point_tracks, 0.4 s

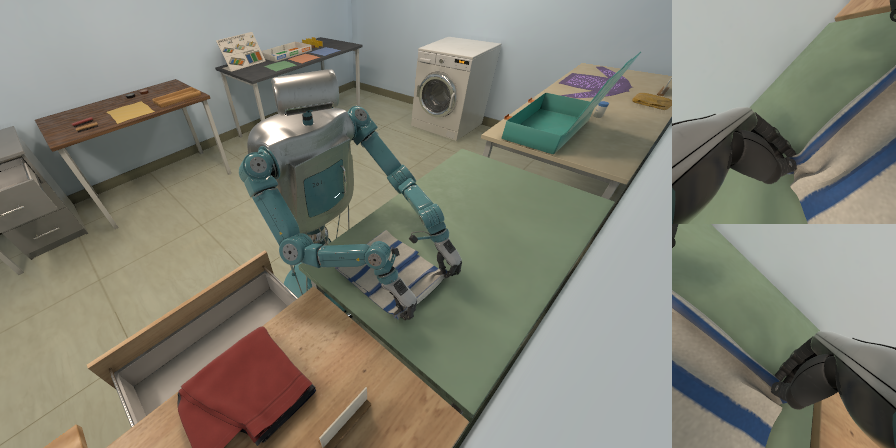R 216 281 1032, 6 74 67, 64 48 -60, 1, tips 15 41 122, 19 58 124, 3 55 124. L 389 174 1133, 7 74 67, -65 -48 59, 0, tips 14 -40 123, 21 -53 125, 3 -51 124. Base. Camera 1745, -7 -74 -67
0: (405.0, 287.2, 0.952)
1: (399.4, 307.6, 1.038)
2: (404.4, 311.8, 1.025)
3: (0.015, 0.041, 0.122)
4: (0.019, 0.058, 0.124)
5: (0.003, 0.055, 0.124)
10: (450.5, 249.0, 1.053)
11: (442.2, 270.4, 1.139)
12: (447.0, 273.6, 1.128)
13: (0.014, -0.040, 0.123)
14: (0.021, -0.053, 0.125)
15: (0.003, -0.051, 0.124)
base: (0.000, 0.000, 0.000)

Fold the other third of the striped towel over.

0: (397.8, 279.3, 0.961)
1: (393.0, 300.3, 1.048)
2: (397.6, 304.1, 1.036)
3: (0.018, 0.063, 0.112)
4: (0.020, 0.041, 0.117)
5: (0.004, 0.047, 0.120)
10: (443.2, 241.9, 1.064)
11: (435.4, 263.6, 1.151)
12: (440.1, 266.7, 1.139)
13: (0.018, -0.065, 0.111)
14: (0.019, -0.033, 0.116)
15: (0.004, -0.043, 0.121)
